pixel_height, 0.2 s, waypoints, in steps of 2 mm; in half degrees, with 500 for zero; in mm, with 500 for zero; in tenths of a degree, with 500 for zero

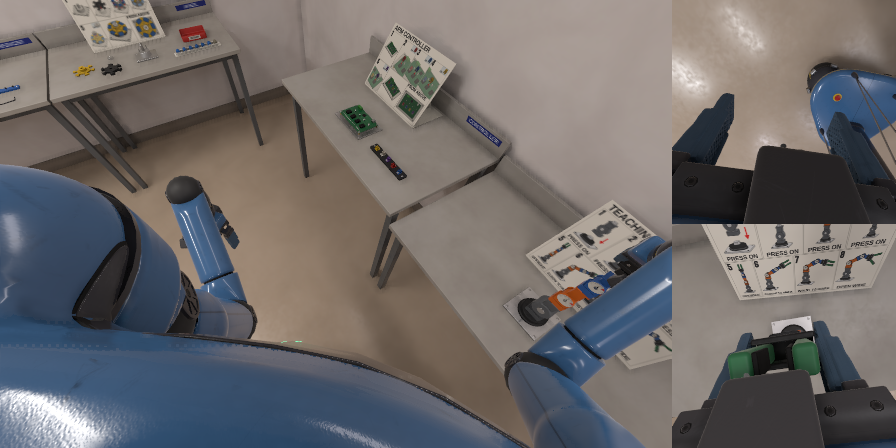R 657 559 229, 46 85 25, 50 -1 -87, 57. L -351 727 396, 0 100 0, 94 0 -34, 94. Base. Camera 1681, 0 85 52, 100 0 0

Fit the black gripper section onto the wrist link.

R636268560500500500490 L219237477 B500500500
